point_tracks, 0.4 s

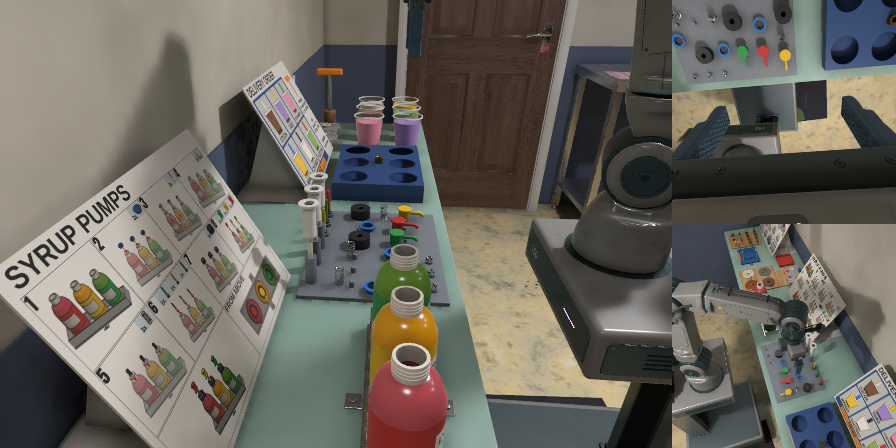R 141 -326 875, 0 89 45, 10 -45 89, 110. Camera 1265, 0 -89 -45
0: (416.9, -29.5, 0.820)
1: (413.7, 49.4, 0.817)
2: (410.5, 40.8, 0.932)

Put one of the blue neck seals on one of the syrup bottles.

0: (416.0, -23.3, 0.817)
1: (412.4, 54.1, 0.832)
2: (410.3, 48.1, 0.909)
